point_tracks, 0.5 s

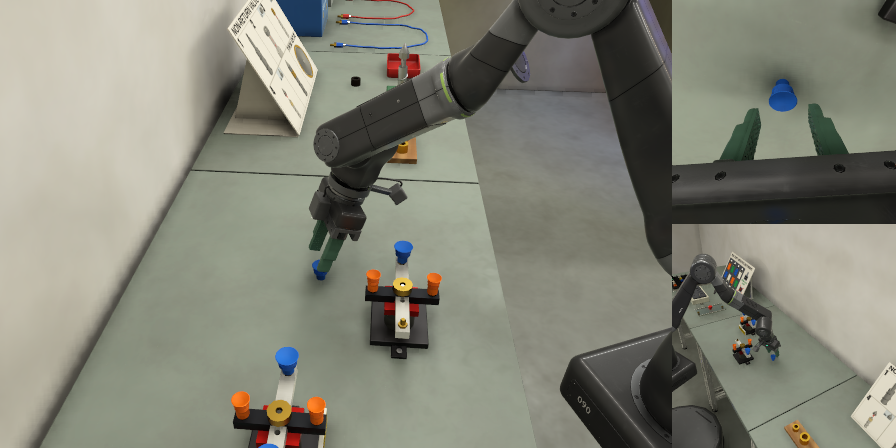R -27 51 945, -33 80 50, 28 59 -76, 47. Base. Camera 1522, 0 -79 -61
0: (343.5, 195.0, 0.885)
1: (314.6, 241.0, 0.970)
2: (324.5, 265.7, 0.919)
base: (0.000, 0.000, 0.000)

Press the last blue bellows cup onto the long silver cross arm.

0: (343.1, 209.9, 0.903)
1: (314.8, 253.8, 0.988)
2: (324.6, 278.7, 0.937)
